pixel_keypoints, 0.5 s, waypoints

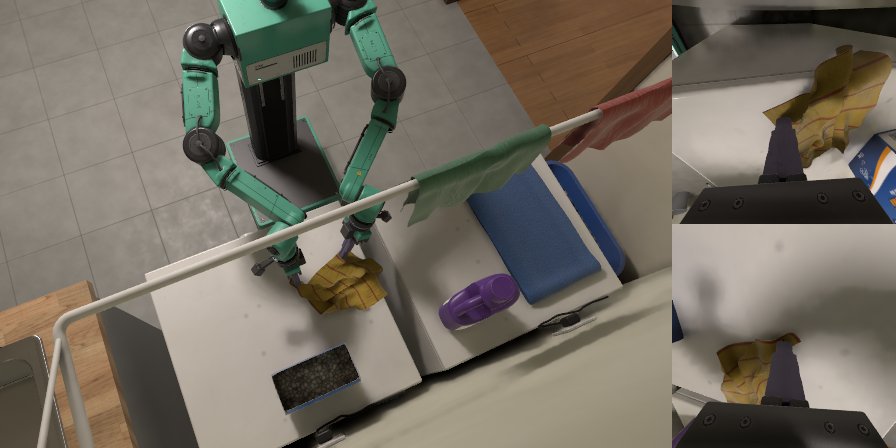R -109 159 1399, 11 53 84, -38 -76 53, 0. L 21 85 1437, -30 63 72, 47 75 -46, 0. Camera 2245, 6 -34 -94

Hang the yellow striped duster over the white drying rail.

R450553507460587506457579506 L519503503507546503504538503
